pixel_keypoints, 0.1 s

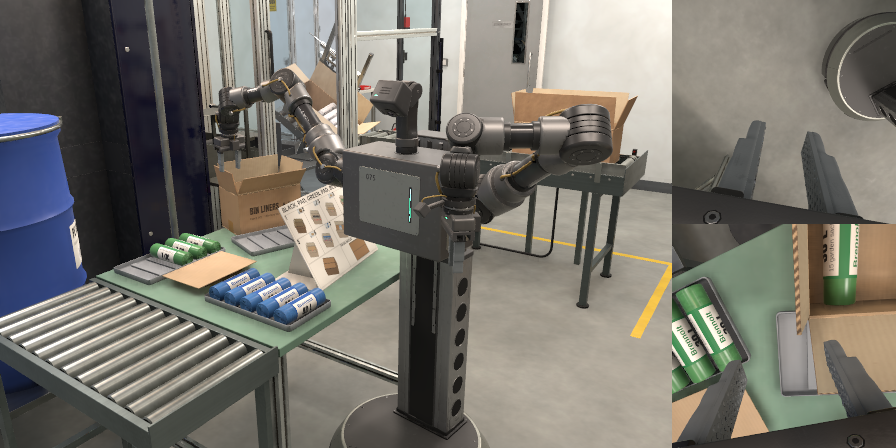R -407 -219 2288, -5 92 40, 73 -24 64, 62. L 260 87 1295, 2 95 32, -4 -32 95, 30. Base. Camera 826, -2 -95 -32

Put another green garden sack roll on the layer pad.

R382376483374425482392419484 L620480500 B500500500
